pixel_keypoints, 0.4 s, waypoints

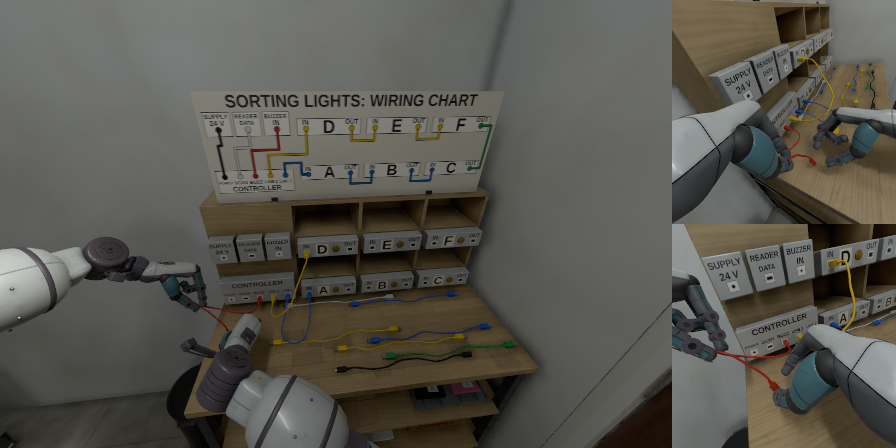R -303 325 726, -57 42 71, 49 -51 70, 14, tips 22 35 153, 23 84 154, 9 55 92. L -403 230 718, 31 90 31, -62 44 -65, 0, tips 23 -48 154, 26 -68 156, 9 -56 79. Base. Head 0 29. Camera 695, 0 -88 -48

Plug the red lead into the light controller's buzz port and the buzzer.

R416644563392669526401651540t500498500i500500501m500500501 L341564500t500486495i502516494m500500500 B500500500
